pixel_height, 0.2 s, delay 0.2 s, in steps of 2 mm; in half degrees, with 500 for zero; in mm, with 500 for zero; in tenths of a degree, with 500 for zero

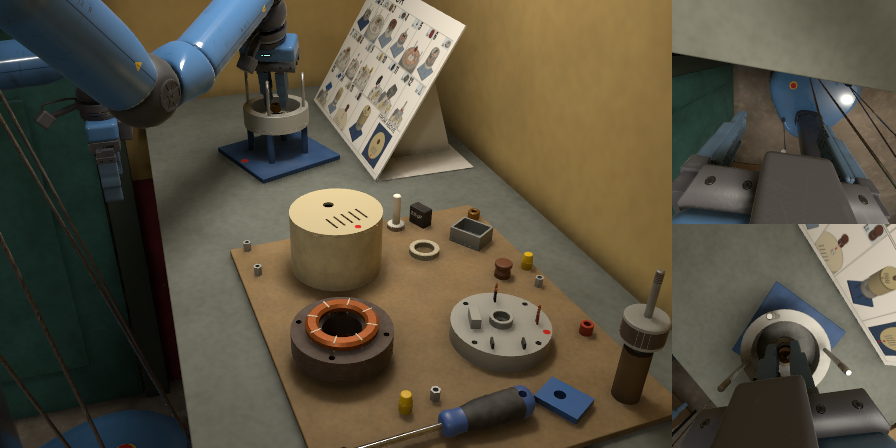R -114 439 1190, 4 96 29, 99 0 -14, 18. L -393 541 1060, 0 100 0, 27 0 -96, 94. Base. Camera 1406, 0 51 86, 100 1 0

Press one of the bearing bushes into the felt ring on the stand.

R275102478500500500493 B500500500
